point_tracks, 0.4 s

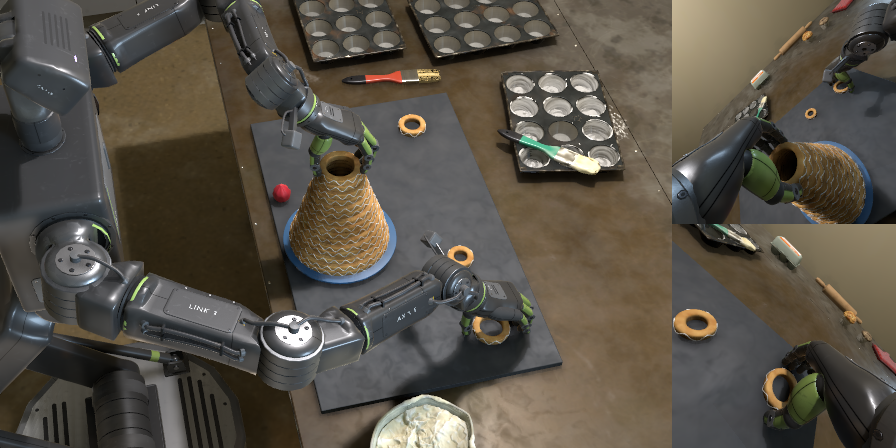R 268 170 1751, 2 63 78, 94 -27 19, 74, tips 15 2 124, 21 92 126, 4 91 125, -13 91 122, -28 92 108. L 10 -96 1720, 2 63 78, -99 12 -7, 62, tips 15 -7 124, 21 -83 125, 4 -85 125, -12 -79 122, -28 -81 109. Base. Camera 2288, 0 -63 -77
0: (497.3, 280.9, 1.658)
1: (465.0, 329.2, 1.742)
2: (514.8, 313.5, 1.760)
3: (0.015, 0.002, 0.124)
4: (0.021, 0.092, 0.126)
5: (0.004, 0.091, 0.125)
6: (-0.013, 0.091, 0.122)
7: (-0.028, 0.092, 0.108)
10: (339.5, 116.1, 1.627)
11: (316.6, 169.2, 1.717)
12: (364.6, 163.7, 1.723)
13: (0.015, -0.007, 0.124)
14: (0.021, -0.083, 0.125)
15: (0.004, -0.085, 0.125)
16: (-0.012, -0.079, 0.122)
17: (-0.028, -0.081, 0.109)
base: (0.000, 0.000, 0.000)

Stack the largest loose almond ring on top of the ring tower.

0: (496.0, 282.2, 1.661)
1: (472.5, 327.8, 1.749)
2: (505.2, 317.4, 1.761)
3: (0.015, 0.012, 0.124)
4: (0.021, 0.074, 0.126)
5: (0.004, 0.077, 0.125)
6: (-0.013, 0.076, 0.122)
7: (-0.027, 0.077, 0.109)
10: (339.4, 116.3, 1.626)
11: (313.6, 169.9, 1.716)
12: (367.3, 163.8, 1.722)
13: (0.015, -0.001, 0.124)
14: (0.021, -0.088, 0.125)
15: (0.004, -0.090, 0.125)
16: (-0.012, -0.084, 0.122)
17: (-0.027, -0.085, 0.109)
